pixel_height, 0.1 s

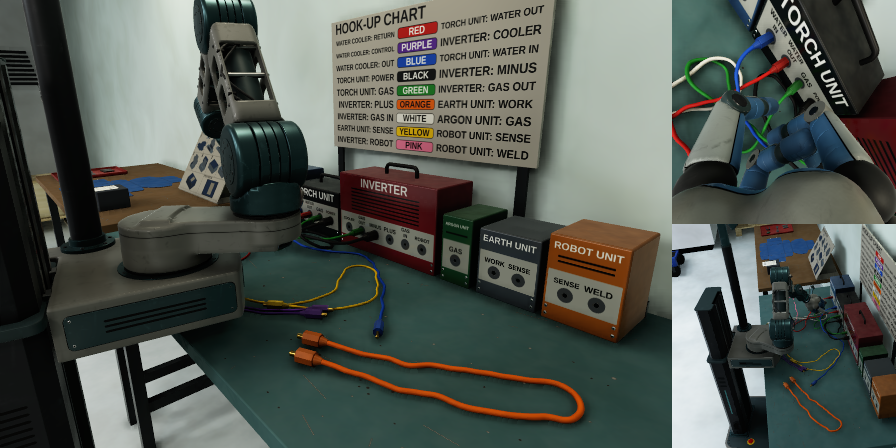R -128 269 1144, 40 73 55, 80 0 -60, 26, tips 0 -22 158, -13 0 128, 0 22 157, 23 0 97. Base. Camera 391, -1 28 96, 100 2 0

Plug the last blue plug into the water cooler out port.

R296200135500488500501t500499500i499500499m500500500r501500502 B500500500
